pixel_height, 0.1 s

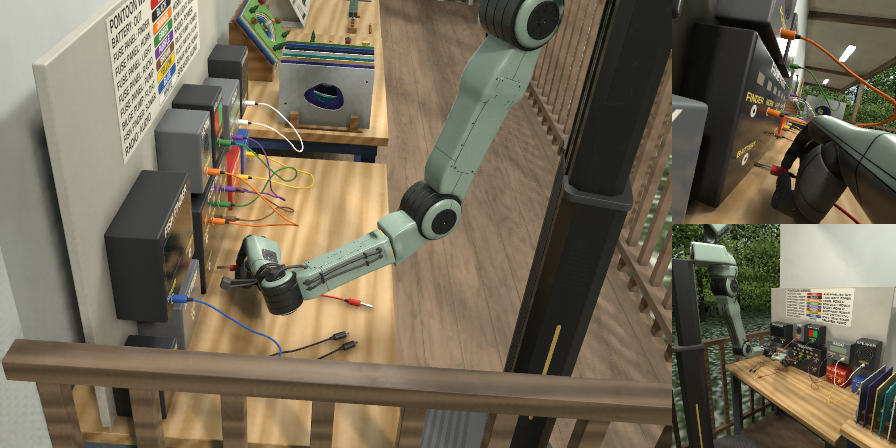R -167 926 1227, -44 77 47, 7 -50 86, 0, tips 22 41 129, 24 67 131, 8 54 77, -14 52 68. Base. Camera 964, 3 54 84, 100 -6 0

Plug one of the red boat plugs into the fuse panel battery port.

R235267040500503498499t500504499i501496498m500499499r500500500
